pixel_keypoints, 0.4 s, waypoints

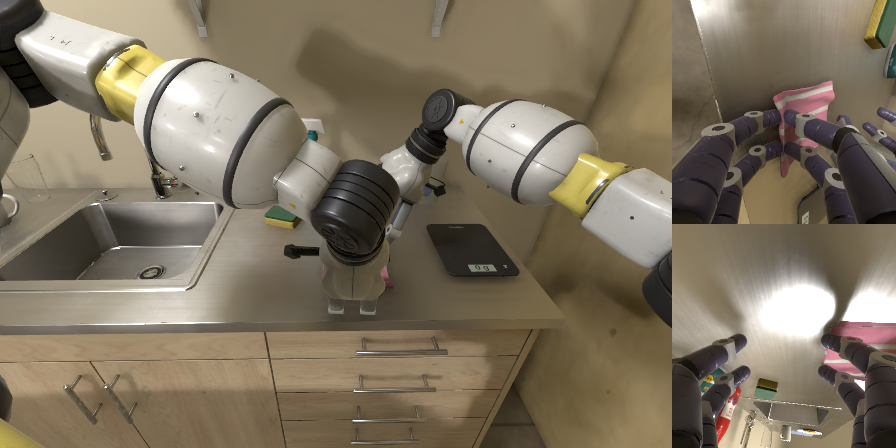R 80 -2 844, -46 66 59, -6 64 -76, 119, tips 30 -72 235, 29 73 235, -29 72 235, -29 -72 235. L 37 126 675, 4 43 90, 6 -90 43, 0, tips 30 10 234, 29 -15 234, -29 -13 234, -29 12 235. Camera 1408, 0 -84 -54

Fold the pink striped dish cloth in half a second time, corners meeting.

R555449502530474502531524502t500500500i500500501m500500500r500500500 L517560500t500478489i500532484m500532484r500466482
